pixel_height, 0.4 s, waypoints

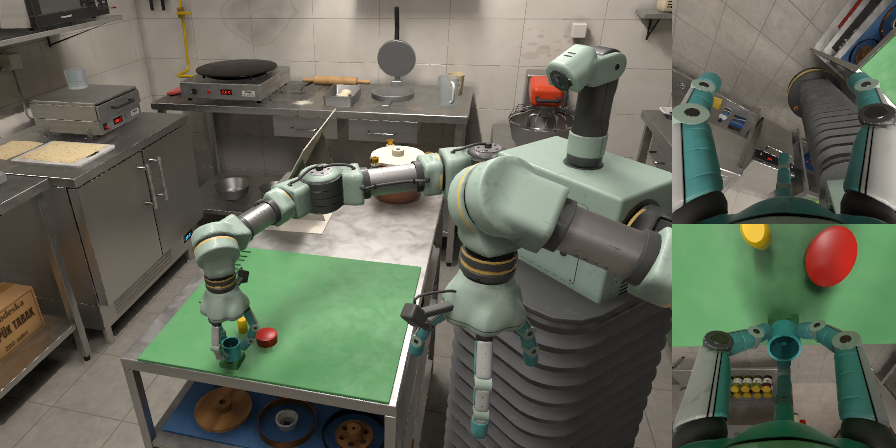R -237 731 873, 0 100 0, 70 0 -72, 32, tips 0 -24 146, 21 11 146, -21 12 146. L 156 476 506, 0 100 -1, -77 0 63, 142, tips 0 82 146, 71 -41 147, -71 -41 147. Base. Camera 779, -1 46 89, 100 3 0

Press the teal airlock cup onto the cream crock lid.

R231337067500500500485t500513494i483491491m519489490 L474373303i500500500m501500500 B500500500
